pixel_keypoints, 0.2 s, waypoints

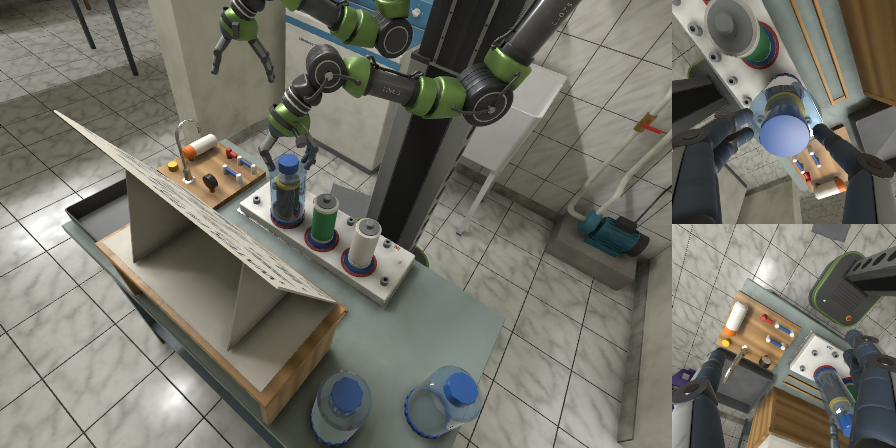R -248 -407 894, -12 64 76, 99 7 10, 126, tips 0 -75 145, 12 74 146, -12 74 146. L -112 -144 792, -12 64 76, -94 18 -30, 65, tips 0 41 146, 12 -42 147, -12 -41 147. Base. Camera 750, 12 -64 -76

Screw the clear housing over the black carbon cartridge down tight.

R403200500t500500500i500499500m500499500 L453343501437417493465401508t500501499i500504499m500502500 B499499500
